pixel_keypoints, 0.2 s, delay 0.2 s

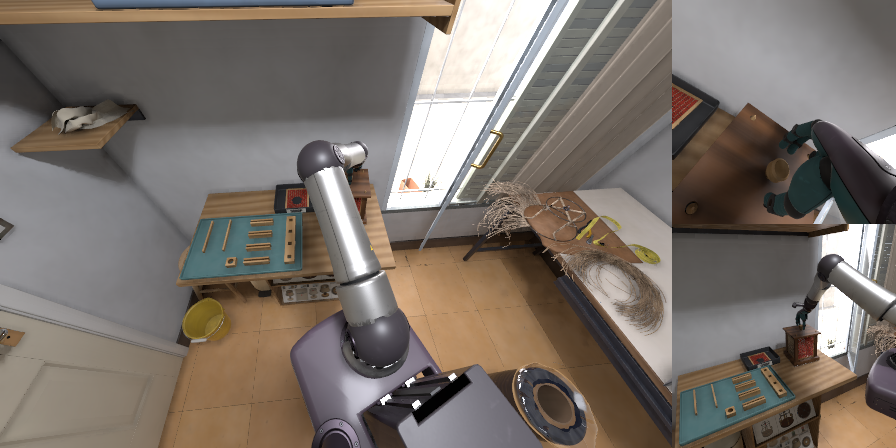R 62 -217 1017, 0 60 80, 3 -80 60, 62, tips 15 8 124, 24 85 126, 6 85 125, -10 40 66, -22 39 59. Camera 912, 0 -61 -79

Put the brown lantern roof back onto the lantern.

R515381464514431456513405479t500480499i500520499m500520500r500500500l500500500
